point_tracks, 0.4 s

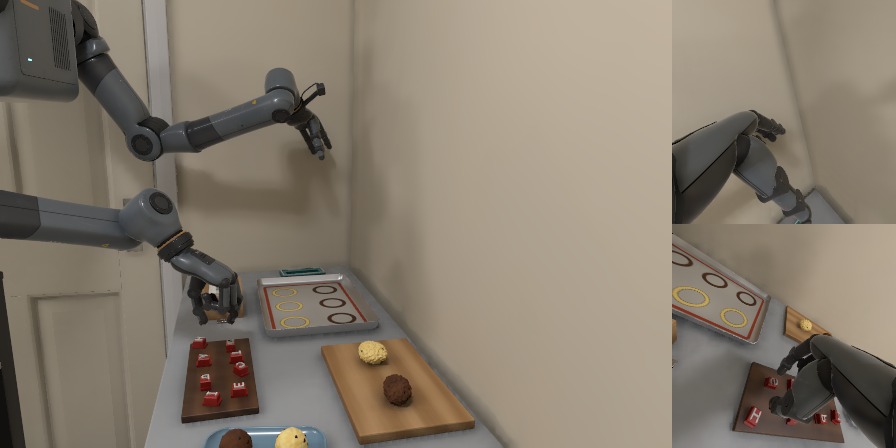R -218 170 866, -1 98 21, 100 2 -7, 18, tips 17 22 123, 26 70 125, 6 44 75, -13 40 67. L -36 -197 1276, 39 87 30, -6 35 -94, 96, tips 17 13 122, 29 -106 123, 6 -107 125, -18 -107 121. Camera 418, 1 -98 -20
0: (212.9, 252.8, 0.842)
1: (205.4, 315.9, 0.868)
2: (226.0, 316.7, 0.865)
3: (0.017, 0.022, 0.123)
4: (0.026, 0.070, 0.125)
5: (0.006, 0.044, 0.075)
6: (-0.013, 0.040, 0.067)
10: (303.6, 107.6, 1.240)
11: (319.9, 154.3, 1.222)
12: (323.5, 145.5, 1.331)
13: (0.017, 0.013, 0.122)
14: (0.029, -0.106, 0.123)
15: (0.006, -0.107, 0.125)
16: (-0.018, -0.107, 0.121)

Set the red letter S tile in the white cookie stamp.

0: (224.4, 263.6, 0.843)
1: (216.9, 326.5, 0.868)
2: (237.6, 327.3, 0.865)
3: (0.017, 0.023, 0.124)
4: (0.025, 0.070, 0.125)
5: (0.006, 0.044, 0.074)
10: (303.5, 107.5, 1.240)
11: (319.8, 154.3, 1.222)
12: (323.5, 145.5, 1.330)
14: (0.029, -0.106, 0.124)
